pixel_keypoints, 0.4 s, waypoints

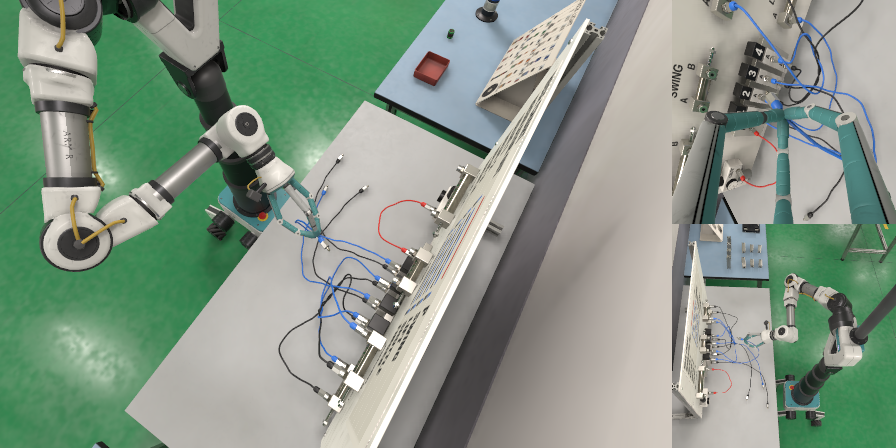R -50 21 841, 52 76 39, -46 -14 88, 0, tips 0 -5 197, 5 2 198, -6 2 197. Base. Camera 1038, 2 -39 -92

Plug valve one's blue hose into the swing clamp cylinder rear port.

R488457474525511473516509489t500514495i479489490m520490490 B500500500
